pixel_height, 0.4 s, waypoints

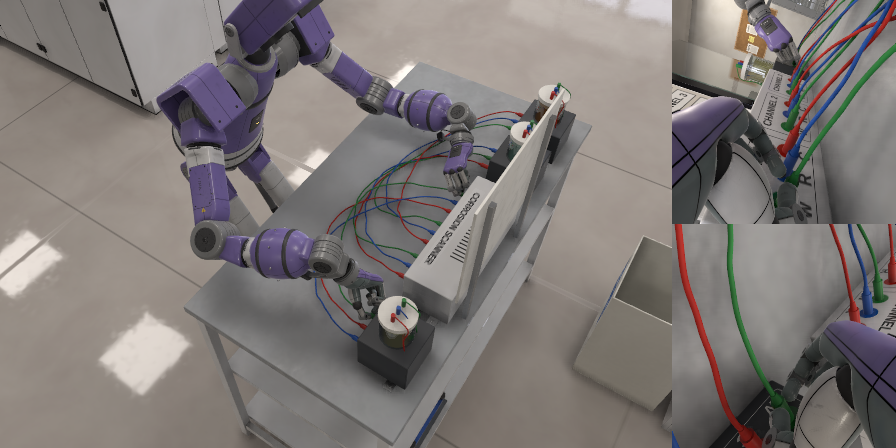R 49 1280 752, 31 68 -66, 56 43 71, 3, tips 20 34 107, 19 59 107, 7 45 63, -10 44 56. L 307 1278 1132, 32 73 -60, 55 37 75, 3, tips 21 -34 105, 19 -59 107, 6 -45 63, -10 -43 56. Base. Camera 1331, -3 78 63, 100 3 0

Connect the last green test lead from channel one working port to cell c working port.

R359300092518509497506t498496500i499505500m500499507r500498505 L448174097508493507505t498503501i499495500m500501506r500503506 B500500500
